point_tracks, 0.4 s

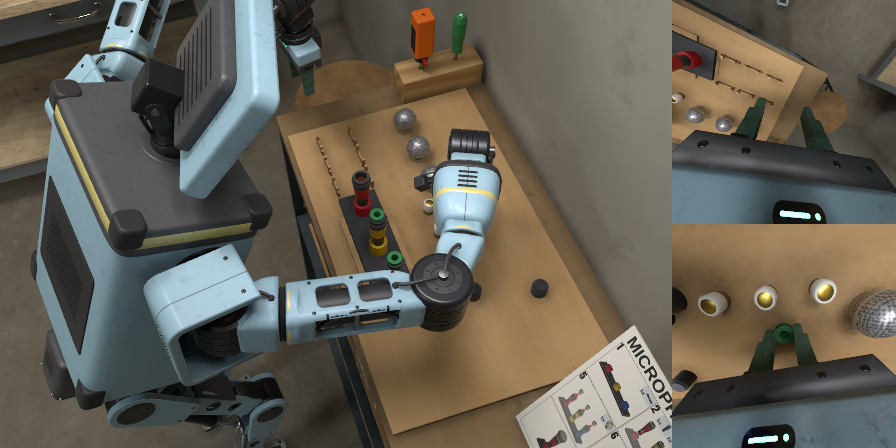R 251 -17 1507, 6 56 82, -39 -74 54, 26. L -68 -290 1508, 6 55 83, -47 -72 52, 50. Base. Camera 1291, -6 -56 -83
0: (463.9, 178.1, 1.408)
1: (464.8, 222.9, 1.495)
2: (453.9, 206.3, 1.520)
10: (294.8, 33.8, 1.408)
11: (293.7, 68.6, 1.526)
12: (309.1, 90.0, 1.490)
base: (0.000, 0.000, 0.000)

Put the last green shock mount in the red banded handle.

0: (464.7, 174.0, 1.399)
1: (462.5, 214.9, 1.492)
2: (457.5, 207.3, 1.503)
10: (294.7, 33.8, 1.408)
11: (293.7, 68.6, 1.526)
12: (309.0, 90.0, 1.489)
